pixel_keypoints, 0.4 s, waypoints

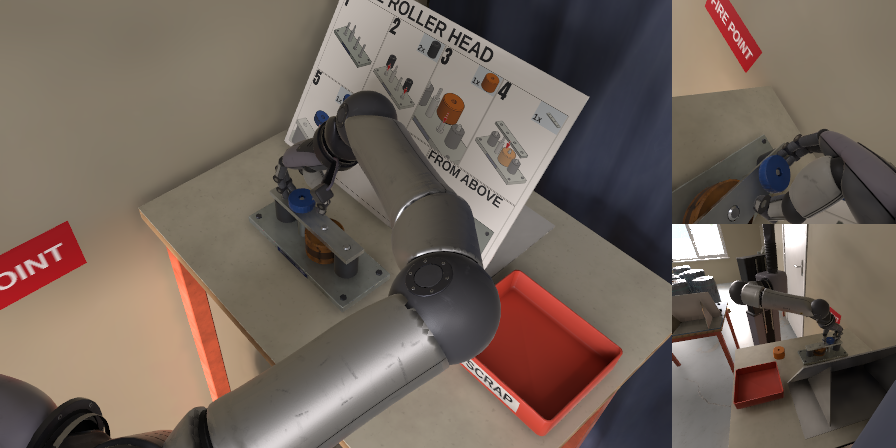R -44 -35 921, 2 67 74, -78 -45 43, 46, tips 13 10 104, 20 69 106, 5 69 105, -8 34 54. Base. Camera 747, 0 -67 -75

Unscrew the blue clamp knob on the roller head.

R461362497464485491465437505t500500500i500500500m500500500r500500502 B500500500
